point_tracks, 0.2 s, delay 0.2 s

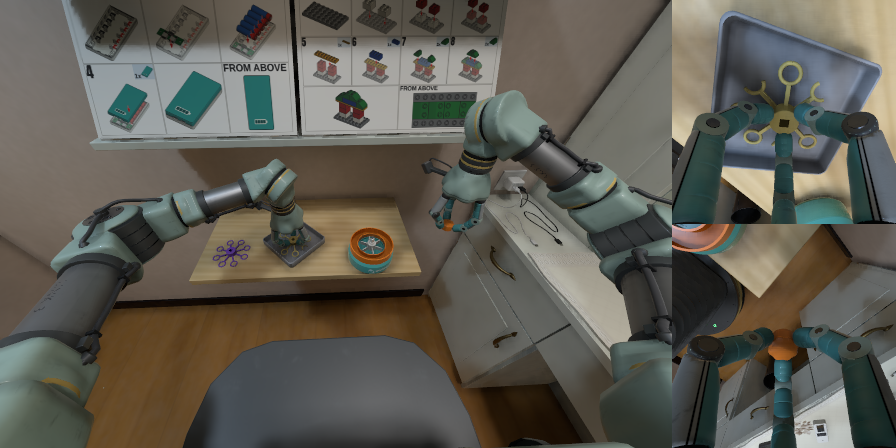R 273 -4 546, 1 72 69, 96 -19 19, 23, tips 0 -20 145, 16 9 145, -18 9 145. L -131 45 680, 0 58 82, -8 -81 58, 23, tips 0 19 146, 16 -10 146, -17 -10 146. Base. Head -3 44. Camera 538, 0 -72 -70
0: (467.0, 179.0, 0.463)
1: (439.4, 222.9, 0.542)
2: (454.8, 219.7, 0.550)
3: (0.000, -0.020, 0.145)
4: (0.016, 0.009, 0.145)
5: (-0.018, 0.009, 0.145)
10: (284.8, 213.4, 0.582)
11: (292.1, 231.8, 0.693)
12: (291.6, 243.8, 0.668)
13: (0.000, 0.019, 0.146)
14: (0.016, -0.010, 0.146)
15: (-0.017, -0.010, 0.146)
base: (0.000, 0.000, 0.000)
head: (-0.049, 0.769)

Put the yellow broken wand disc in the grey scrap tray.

0: (466.9, 179.0, 0.463)
1: (442.1, 222.3, 0.543)
2: (452.1, 220.2, 0.548)
3: (0.000, -0.007, 0.140)
4: (-0.001, -0.001, 0.135)
5: (0.000, 0.000, 0.136)
10: (284.8, 213.5, 0.582)
11: (292.1, 230.7, 0.695)
12: (291.6, 245.0, 0.666)
13: (0.000, 0.024, 0.146)
14: (0.020, -0.012, 0.146)
15: (-0.021, -0.013, 0.146)
